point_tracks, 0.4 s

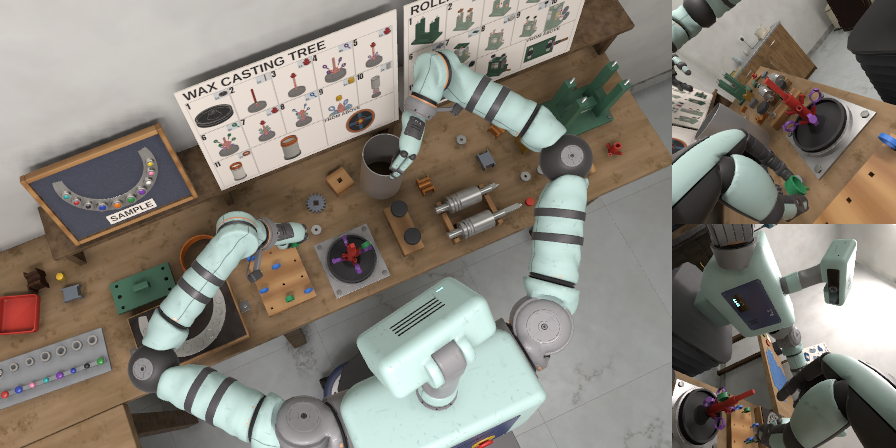R 117 -114 1183, -38 56 74, -19 74 -65, 17, tips 13 19 104, 13 60 106, 5 37 62. L -90 40 1284, 0 24 97, -93 36 -8, 9, tips 13 -23 105, 13 -53 106, 5 -37 60. Base. Camera 1337, 0 -28 -96
0: (422.8, 126.0, 1.095)
1: (394.4, 160.2, 1.196)
2: (392.2, 172.8, 1.171)
3: (0.013, 0.019, 0.104)
4: (0.013, 0.060, 0.106)
5: (0.005, 0.037, 0.062)
10: (289.2, 228.8, 1.168)
11: (287.4, 243.9, 1.283)
12: (299.8, 239.2, 1.285)
13: (0.013, -0.023, 0.105)
14: (0.013, -0.053, 0.106)
15: (0.005, -0.037, 0.060)
base: (0.000, 0.000, 0.000)

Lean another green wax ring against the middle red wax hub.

0: (422.5, 126.4, 1.094)
1: (394.2, 160.5, 1.195)
2: (391.9, 173.2, 1.171)
5: (0.005, 0.037, 0.063)
10: (296.0, 257.0, 1.133)
11: (319.2, 257.3, 1.246)
12: (327.3, 254.4, 1.238)
13: (0.014, -0.027, 0.104)
14: (0.014, -0.050, 0.105)
